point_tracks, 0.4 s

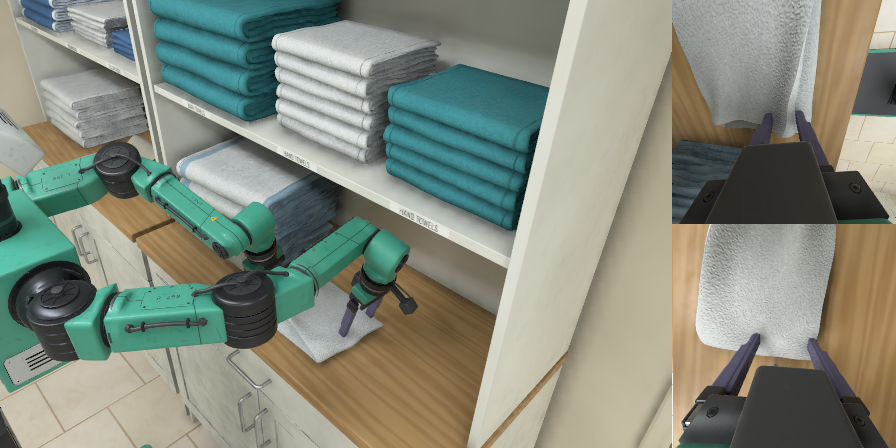R 45 207 1109, -21 67 71, 72 -38 58, 70. L -141 161 1168, 7 71 70, -67 55 -49, 33. Camera 810, 0 -84 -55
0: (371.1, 287.4, 1.024)
1: (341.2, 331.0, 1.083)
2: (370.7, 310.3, 1.135)
10: (262.6, 259.3, 1.085)
11: (263.0, 302.3, 1.155)
12: (280.4, 287.6, 1.181)

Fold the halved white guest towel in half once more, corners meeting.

0: (371.2, 287.9, 1.024)
1: (341.4, 331.6, 1.084)
2: (371.0, 310.8, 1.135)
10: (258.0, 262.3, 1.077)
11: (262.8, 302.0, 1.154)
12: (273.7, 292.6, 1.170)
